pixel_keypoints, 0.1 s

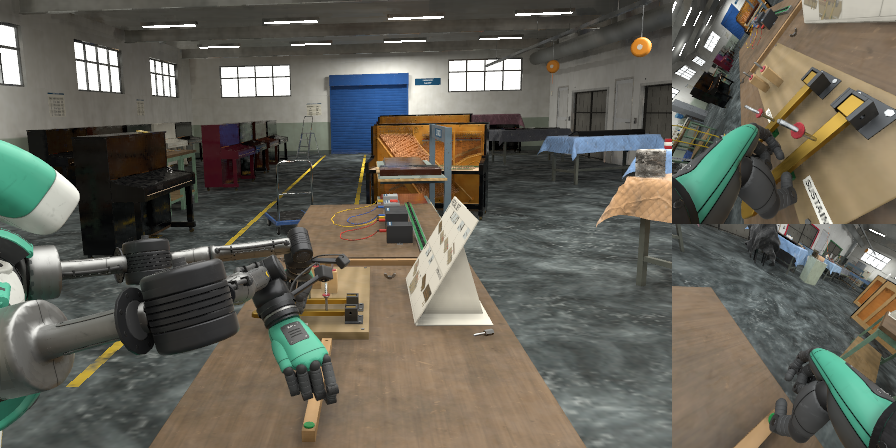R -22 281 969, 21 95 24, 44 13 -89, 15, tips 17 26 106, 17 69 108, 6 43 74, -10 40 66, -22 39 60. L -89 219 1498, -16 97 19, -7 18 -98, 11, tips 17 -29 108, 17 -64 108, 6 -45 62, -10 -43 56, -22 -42 51. Base. Camera 1376, -2 -98 -18

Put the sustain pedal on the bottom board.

R469657500480752502490765498t500500500i500500500m500500500r500500500l500500500 L470548498462620496464613500t500504500i499494499m500502507r500502504l501502505
